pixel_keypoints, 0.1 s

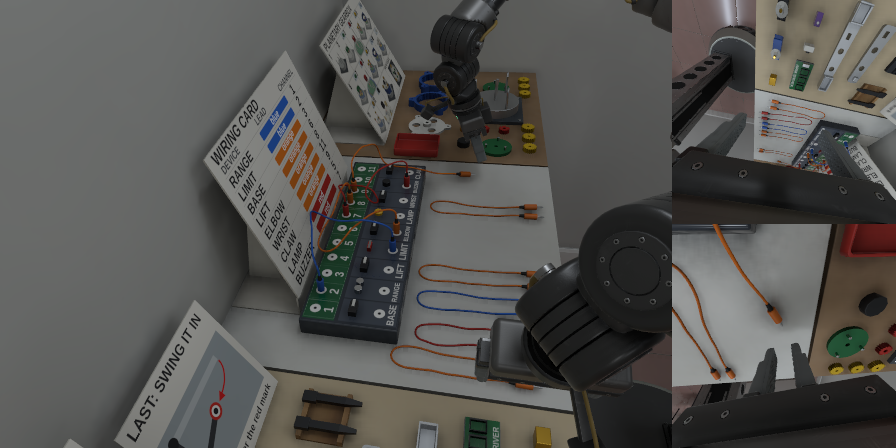R 327 -162 1239, 38 72 57, 2 -63 78, 21. L 210 160 566, 17 44 88, -97 -9 22, 100. Base. Camera 739, -8 -78 -63

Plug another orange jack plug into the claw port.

R617340507637408507632393507 L721689500 B500500500
